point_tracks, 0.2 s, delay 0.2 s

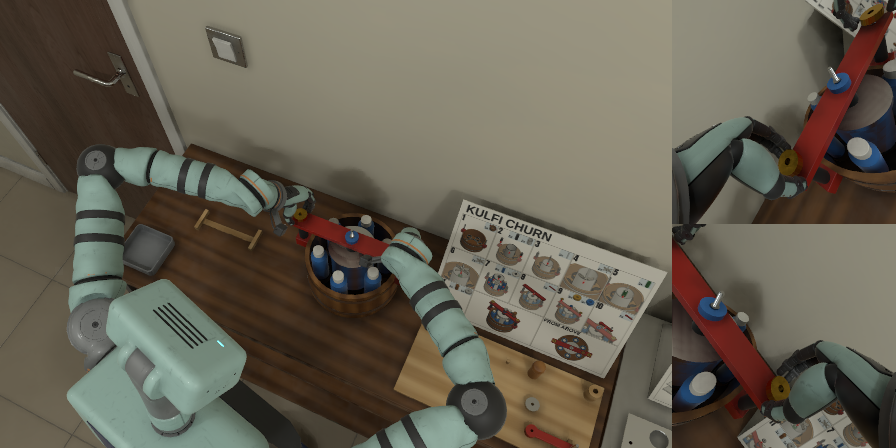R 149 68 1277, 4 52 86, 27 -83 49, 36, tips 13 15 105, 18 64 106, 3 64 106. L -81 -21 1340, 3 52 85, -71 61 -35, 36, tips 13 -16 105, 17 -64 106, 4 -64 106. Base. Camera 1352, -4 -50 -86
0: (408.2, 226.1, 1.175)
1: (401.8, 266.1, 1.264)
2: (407.5, 243.7, 1.291)
3: (0.013, 0.015, 0.105)
4: (0.018, 0.064, 0.106)
5: (0.003, 0.064, 0.106)
10: (293.9, 183.0, 1.238)
11: (289.6, 221.4, 1.331)
12: (307.8, 206.3, 1.350)
13: (0.013, -0.016, 0.105)
14: (0.017, -0.064, 0.106)
15: (0.004, -0.064, 0.106)
base: (0.000, 0.000, 0.000)

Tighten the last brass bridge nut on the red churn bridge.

0: (409.8, 226.7, 1.176)
1: (414.1, 264.6, 1.267)
2: (397.9, 245.4, 1.292)
4: (0.017, 0.064, 0.106)
10: (294.1, 183.2, 1.236)
11: (300.4, 224.1, 1.326)
12: (298.7, 203.0, 1.354)
13: (0.013, -0.015, 0.105)
